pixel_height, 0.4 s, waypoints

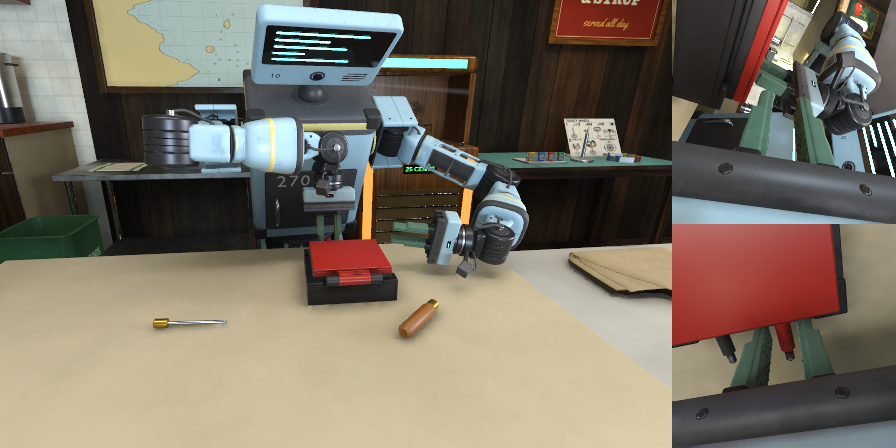R -14 310 802, 1 99 -10, -99 0 -12, 24. L 134 278 766, -99 -9 5, 8 -97 -21, 21. Base. Camera 373, 0 32 95, 100 0 0

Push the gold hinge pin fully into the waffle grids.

R327227095500502500500 L400220124496500500500 B500500500
